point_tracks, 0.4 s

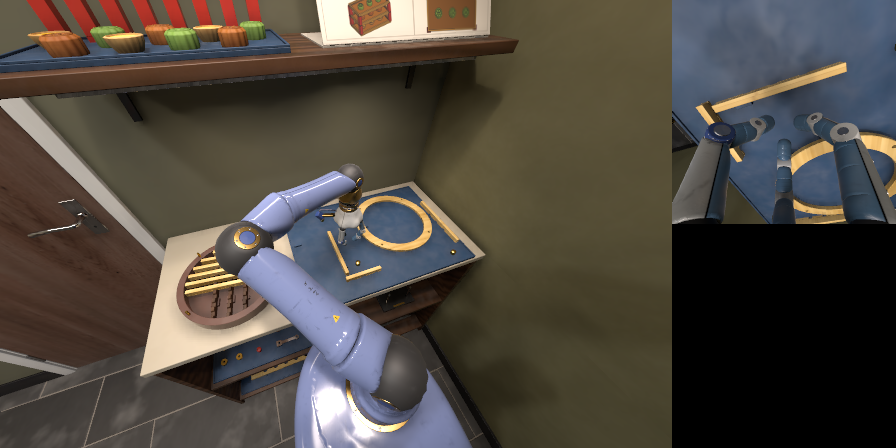R 40 49 780, 1 68 73, 47 -65 60, 27, tips 0 -21 146, 19 11 146, -18 11 147. Base. Camera 1530, 0 -69 -73
0: (347.4, 212.3, 0.692)
1: (343.5, 241.6, 0.766)
2: (349.4, 232.4, 0.794)
3: (0.000, -0.021, 0.146)
4: (0.019, 0.011, 0.146)
5: (-0.018, 0.011, 0.147)
base: (0.000, 0.000, 0.000)

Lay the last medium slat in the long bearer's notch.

0: (377.3, 204.1, 0.716)
1: (370.1, 232.7, 0.792)
2: (376.9, 225.0, 0.816)
4: (0.018, 0.011, 0.146)
